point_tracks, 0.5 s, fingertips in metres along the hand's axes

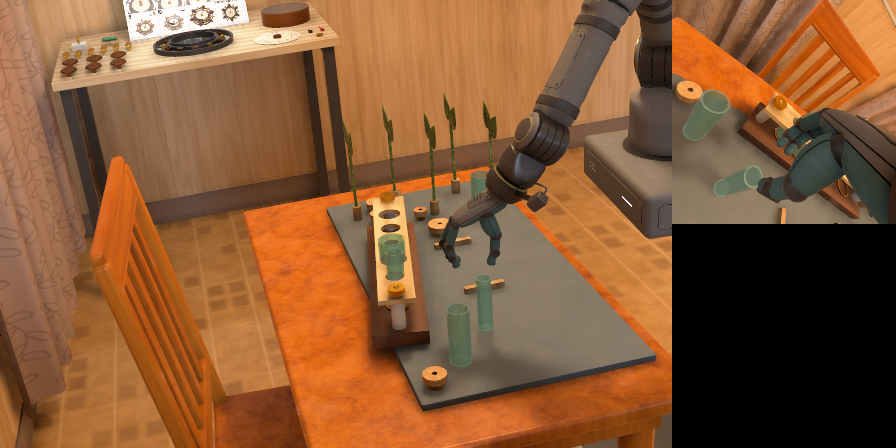R 211 54 1465, 11 89 43, -98 3 18, 40, tips 12 13 104, 17 66 105, 3 65 105. Base. Camera 845, -11 -89 -43
0: (468.8, 187.1, 1.413)
1: (492.1, 257.7, 1.460)
2: (452.9, 258.7, 1.471)
3 thumb: (0.012, 0.013, 0.104)
4 index: (0.017, 0.066, 0.105)
5 middle: (0.003, 0.065, 0.105)
base: (0.000, 0.000, 0.000)

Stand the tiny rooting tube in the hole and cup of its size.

0: (479.0, 197.7, 1.416)
1: (502.0, 267.8, 1.463)
2: (463.0, 268.9, 1.473)
4 index: (0.018, 0.066, 0.105)
5 middle: (0.003, 0.066, 0.105)
